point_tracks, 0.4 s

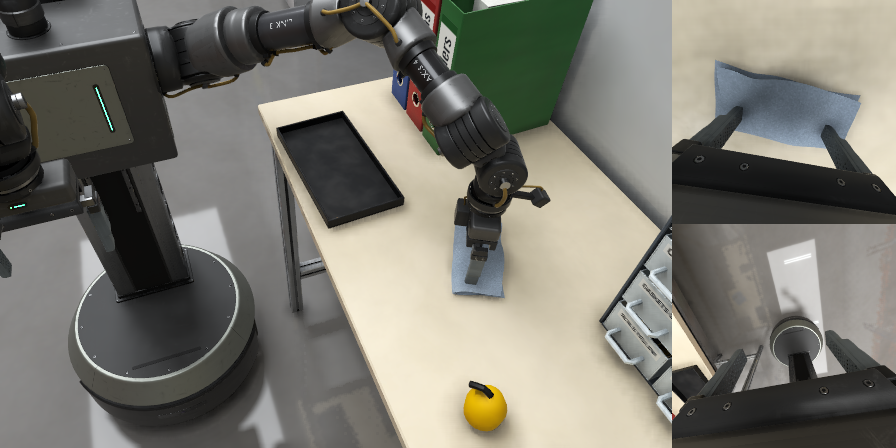R -342 35 663, 0 66 75, -94 25 -23, 110. L 243 48 966, 0 66 75, -18 74 -65, 110. Camera 769, 0 -66 -75
0: (11.8, 180.7, 0.573)
1: (110.3, 237.8, 0.678)
2: (-2.0, 265.8, 0.648)
10: (485.4, 203.6, 0.876)
11: (470.8, 279.3, 0.924)
12: (471.8, 223.1, 1.008)

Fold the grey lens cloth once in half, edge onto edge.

0: (11.6, 180.6, 0.573)
1: (110.2, 237.7, 0.678)
2: (-2.2, 265.7, 0.648)
10: (484.6, 205.3, 0.880)
11: (470.2, 280.7, 0.927)
12: (471.2, 224.7, 1.012)
